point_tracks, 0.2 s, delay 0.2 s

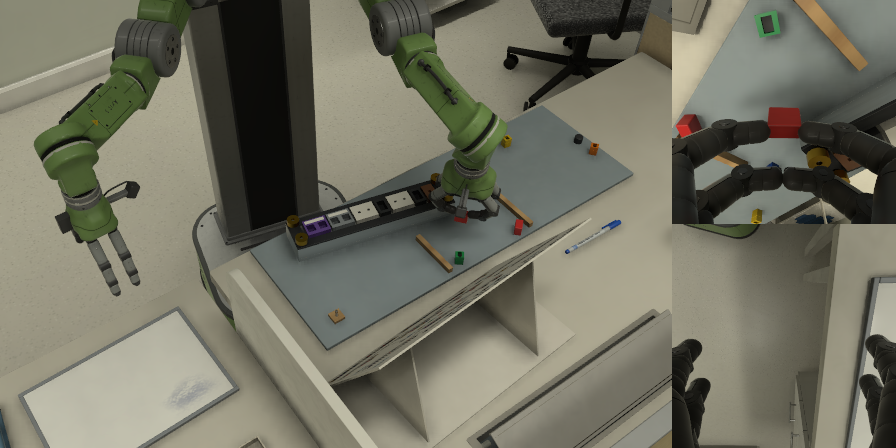R -404 59 1357, 2 67 74, 60 59 -55, 126, tips 18 -74 147, 18 74 147, -18 74 147, -18 -74 147. L 240 -33 1450, 6 45 89, -96 -23 18, 19, tips 18 17 131, 18 -18 130, -18 -8 126, -18 7 126. Base. Camera 1129, -2 -67 -74
0: (87.8, 209.5, 1.268)
1: (87.8, 231.7, 1.397)
2: (123.8, 282.4, 1.317)
3: (0.018, -0.074, 0.147)
4: (0.018, 0.074, 0.147)
5: (-0.018, 0.074, 0.147)
6: (-0.018, -0.074, 0.147)
10: (468.6, 173.2, 1.343)
11: (452.6, 203.3, 1.454)
12: (472.9, 207.9, 1.447)
13: (0.018, 0.017, 0.131)
14: (0.018, -0.018, 0.130)
15: (-0.018, -0.008, 0.126)
16: (-0.018, 0.007, 0.126)
base: (0.000, 0.000, 0.000)

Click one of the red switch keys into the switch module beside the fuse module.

0: (87.9, 209.6, 1.268)
1: (87.8, 231.8, 1.397)
2: (123.9, 282.5, 1.317)
10: (449.5, 155.6, 1.362)
11: (442.3, 189.2, 1.469)
12: (451.7, 196.3, 1.459)
13: (0.018, 0.010, 0.127)
14: (0.018, -0.005, 0.125)
16: (-0.018, 0.007, 0.125)
